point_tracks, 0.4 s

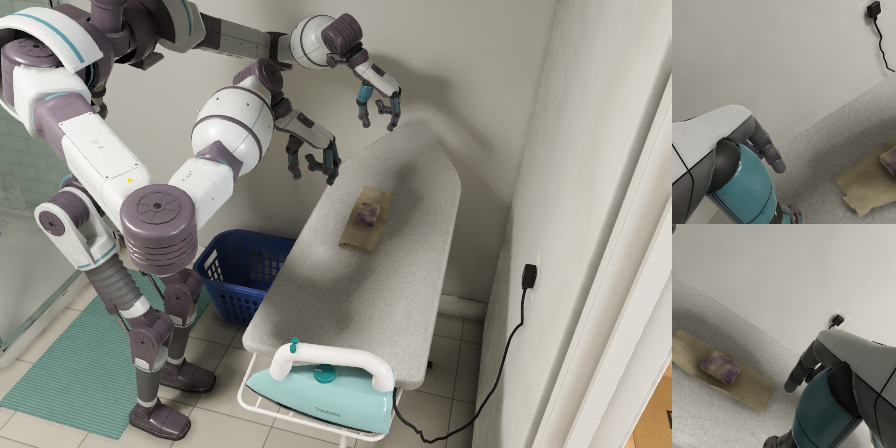R -52 -115 1336, -1 81 59, 96 17 -22, 39, tips 21 17 153, 21 99 155, 9 54 93. L 117 -275 1548, -1 81 59, -96 -17 21, 27, tips 22 -25 153, 22 -91 154, 9 -54 93. Camera 1755, 1 -81 -59
0: (312.2, 127.9, 1.265)
1: (301.0, 172.3, 1.342)
2: (324.8, 176.2, 1.329)
3: (0.021, 0.017, 0.153)
4: (0.021, 0.099, 0.155)
5: (0.009, 0.054, 0.093)
10: (380.6, 80.1, 1.478)
11: (369.5, 121.0, 1.553)
12: (386.4, 123.3, 1.543)
13: (0.022, -0.025, 0.153)
14: (0.022, -0.091, 0.154)
15: (0.009, -0.054, 0.093)

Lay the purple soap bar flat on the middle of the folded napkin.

done
